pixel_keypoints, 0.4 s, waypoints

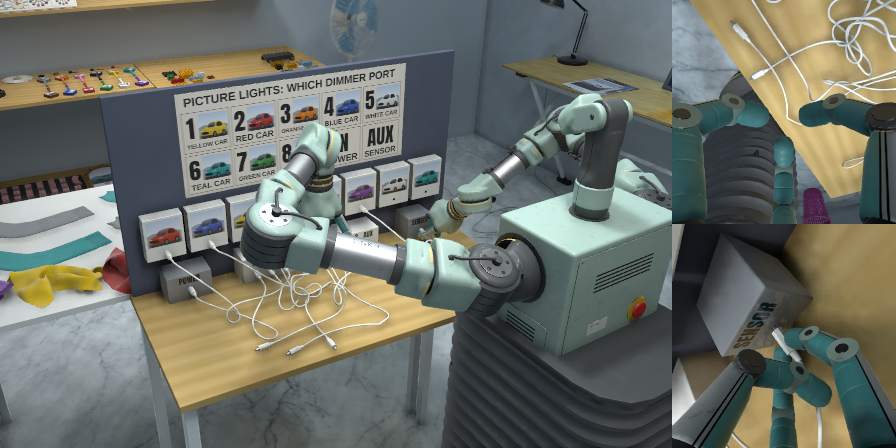R 250 15 1862, -40 34 86, 39 90 -18, 20, tips 0 29 102, 6 6 146, -16 8 151. L -37 57 1420, -1 89 46, -49 -41 77, 28, tips 0 22 132, 19 -11 132, -19 -11 132. Base. Camera 924, 0 -88 -47

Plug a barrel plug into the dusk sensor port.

R611482501586499500589510502t500500500i494497497m508497497 L481463500475531502488547498t500500500i500500500m500500500 B500500500
